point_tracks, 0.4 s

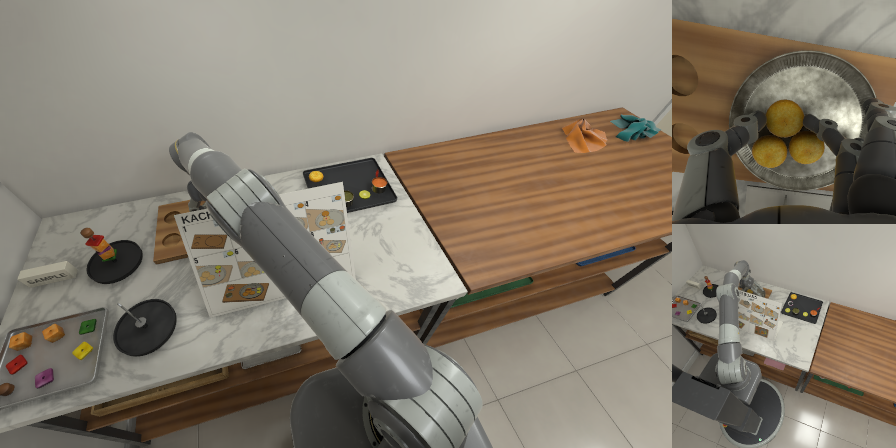R -394 -48 1047, -8 49 87, 93 -29 25, 49, tips 0 -36 176, 30 107 170, 0 36 178, -30 111 168. Base. Camera 827, 0 -64 -77
0: (207.6, 187.8, 0.943)
1: (206.8, 211.6, 1.038)
2: (227.8, 205.9, 1.055)
3: (0.000, -0.036, 0.176)
4: (0.030, 0.107, 0.170)
5: (0.000, 0.036, 0.178)
6: (-0.030, 0.111, 0.168)
base: (0.000, 0.000, 0.000)

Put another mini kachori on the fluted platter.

0: (207.9, 188.5, 0.944)
1: (209.2, 211.5, 1.042)
2: (225.8, 207.1, 1.056)
3: (0.000, -0.030, 0.175)
4: (0.030, 0.108, 0.169)
5: (0.000, 0.028, 0.177)
6: (-0.030, 0.115, 0.166)
